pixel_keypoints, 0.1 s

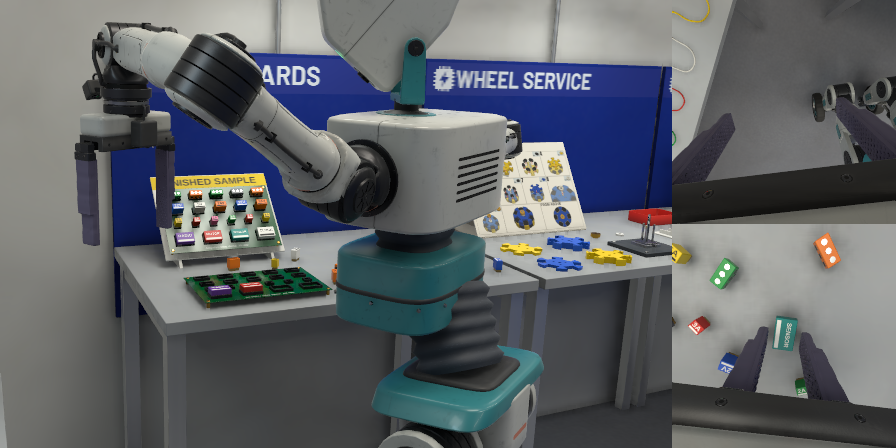R 186 45 2050, -3 98 22, -50 -20 84, 40. L -301 5 1113, -4 97 22, 54 -17 83, 128. Base. Camera 529, 3 -97 -22

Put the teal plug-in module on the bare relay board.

R569467502573536502560528502 L292382500 B500500500
